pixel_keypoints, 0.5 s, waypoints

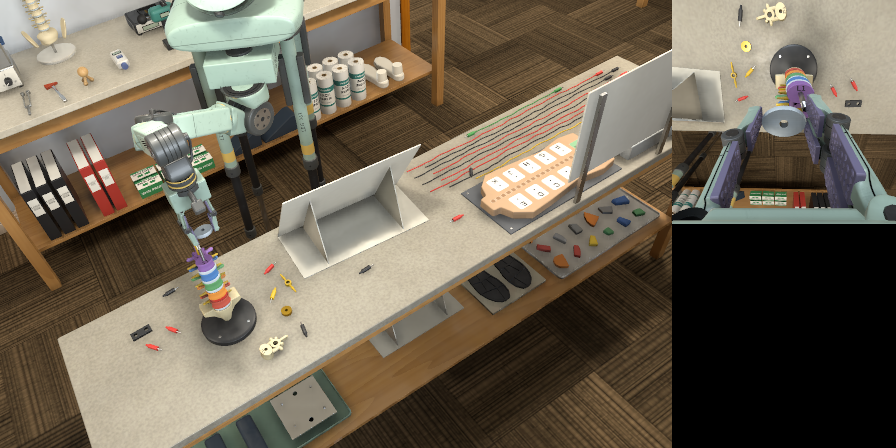R -306 11 1340, 12 69 72, -84 46 -29, 44. Base. Camera 2039, -11 -69 -71

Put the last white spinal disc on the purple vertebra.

R344464500371512499348529500 B500500500
